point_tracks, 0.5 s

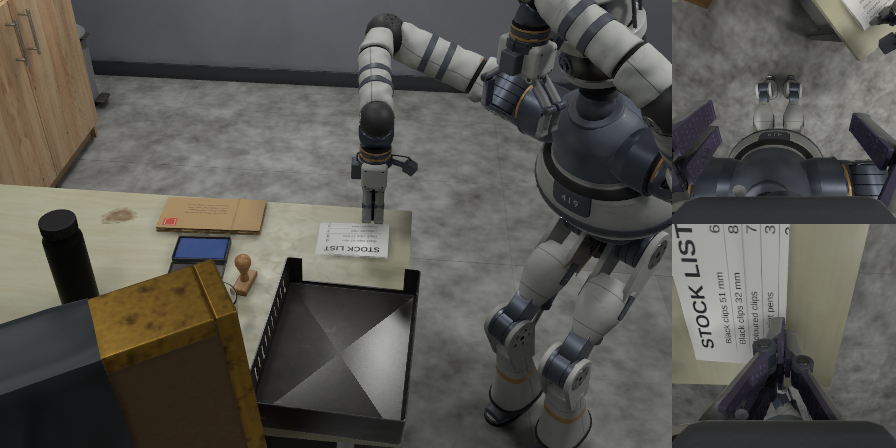R 78 -19 1536, 0 79 62, 8 -61 79, 0. L 311 -183 1261, 0 79 62, -62 -48 62, 120. Camera 962, 0 -79 -61
0: (373.8, 166.9, 1.462)
1: (371.5, 217.1, 1.528)
2: (371.9, 211.4, 1.544)
10: (525.1, 53.3, 1.188)
11: (483.8, 102.5, 1.305)
12: (546.5, 134.0, 1.218)

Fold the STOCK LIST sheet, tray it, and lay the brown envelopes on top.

0: (375.9, 174.2, 1.473)
1: (374.1, 223.8, 1.539)
2: (374.4, 218.1, 1.555)
10: (525.0, 53.3, 1.188)
11: (483.7, 102.4, 1.304)
12: (546.3, 134.0, 1.218)
